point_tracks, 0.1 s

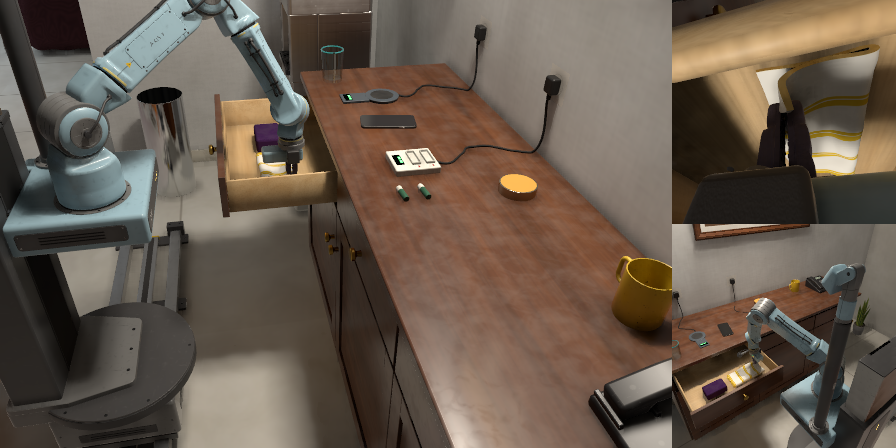R -118 -132 1528, -1 82 58, -98 10 -16, 3. Base. Camera 815, 1 -82 -57
0: (290.0, 134.3, 1.459)
1: (295.9, 174.1, 1.530)
2: (287.3, 174.8, 1.526)
base: (0.000, 0.000, 0.000)

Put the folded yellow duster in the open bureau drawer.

0: (288.1, 137.4, 1.464)
1: (293.5, 176.9, 1.535)
2: (286.2, 177.5, 1.532)
